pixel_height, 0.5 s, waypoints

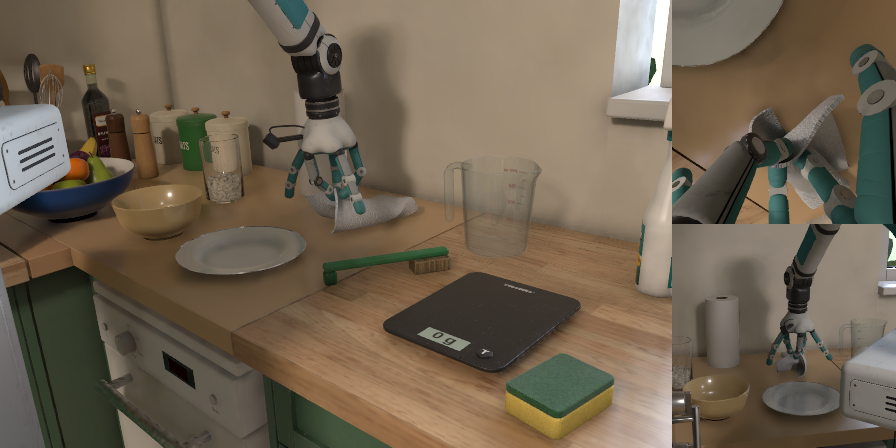R -22 319 1092, 6 100 5, 71 -8 70, 6, tips 0 1 143, 90 -29 145, 3 14 149, -15 11 139, -100 -33 140. Camera 390, -2 32 95, 100 5 0

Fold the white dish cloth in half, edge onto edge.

R320213043500500501515t500525477i500500500m482467473r511495494l500500500
